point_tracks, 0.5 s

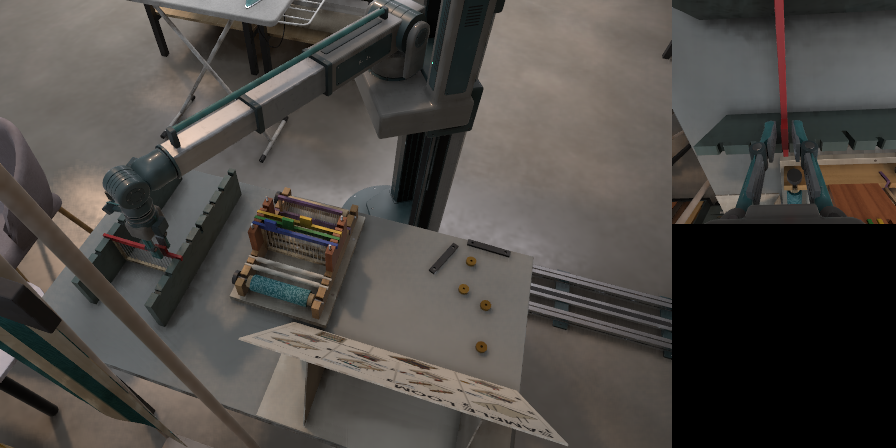R -429 59 1171, 1 59 81, 31 -77 56, 20. Base. Camera 1109, -1 -59 -81
0: (142.9, 217.6, 1.074)
1: (154.9, 253.6, 1.159)
2: (163.4, 240.6, 1.182)
base: (0.000, 0.000, 0.000)

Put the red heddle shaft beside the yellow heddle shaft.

0: (142.9, 217.7, 1.074)
1: (157.0, 250.3, 1.165)
2: (161.3, 243.8, 1.176)
